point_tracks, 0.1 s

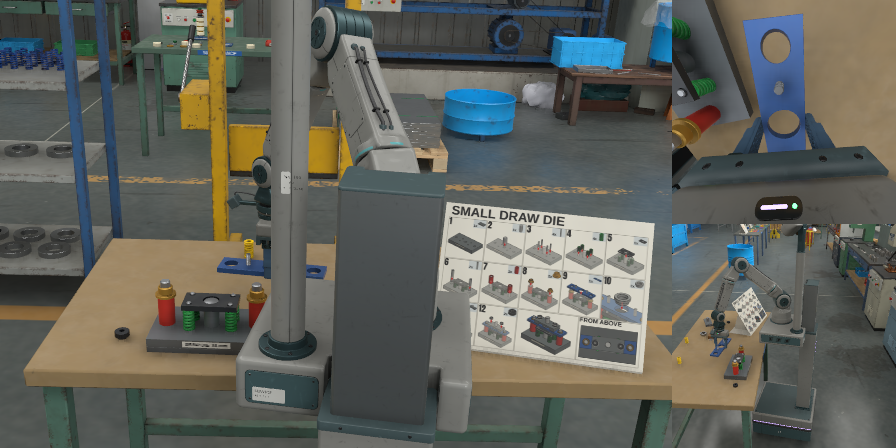R -141 95 1674, -3 93 37, 15 -36 92, 58. Base. Camera 809, 3 -93 -37
0: (271.6, 215.2, 1.629)
1: (267.4, 273.2, 1.638)
2: (275.3, 258.7, 1.710)
base: (0.000, 0.000, 0.000)

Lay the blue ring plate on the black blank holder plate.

0: (254.1, 208.7, 1.584)
1: (251.1, 267.5, 1.597)
2: (257.7, 254.6, 1.660)
